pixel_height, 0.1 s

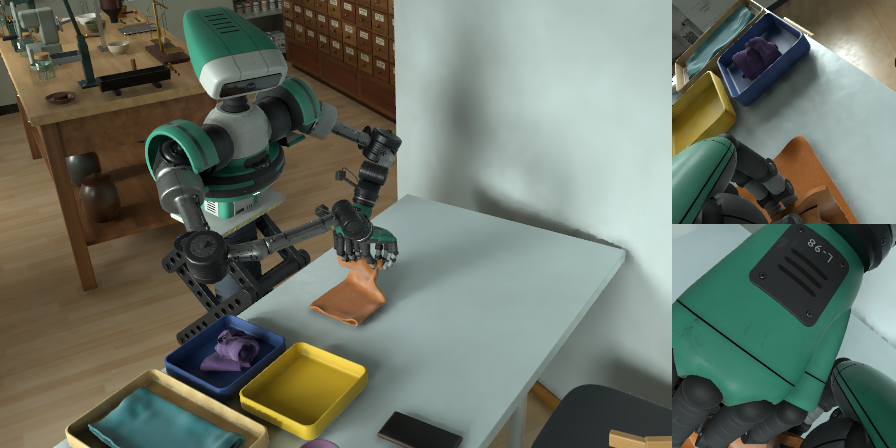R 45 966 1581, 3 100 4, 67 -5 74, 3, tips 16 42 122, 21 61 127, 4 60 126, -13 52 122, -27 54 109. L -21 967 1639, 4 100 4, 67 -5 74, 0, tips 17 -44 122, 22 -58 125, 4 -59 126, -13 -53 122, -28 -54 109. Base. Camera 1075, -3 47 88, 100 6 0

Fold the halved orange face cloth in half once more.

R374263110500500500497t502521490i499482493m501490495r500500500l500500500 L347253108500500500500t501480490i498514494m500509496r500500500l500500500 B500500500
